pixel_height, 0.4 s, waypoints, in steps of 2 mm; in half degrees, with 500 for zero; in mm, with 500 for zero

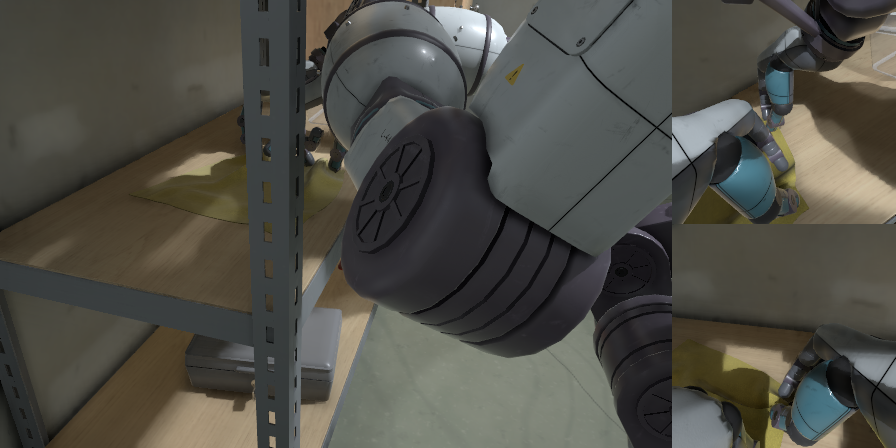R -116 291 857, -18 86 -48, -94 0 34, 1, tips 25 43 150, 24 75 152, 9 54 85. L -14 287 799, 10 98 15, 91 -3 -41, 14, tips 21 -33 153, 23 -81 155, 9 -54 93. Camera 757, 2 45 89, 100 -4 0

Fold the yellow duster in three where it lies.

R264150230501499500515t496490503i498509503m500499507 L319161232500500501501t500500500i499498500m500500500
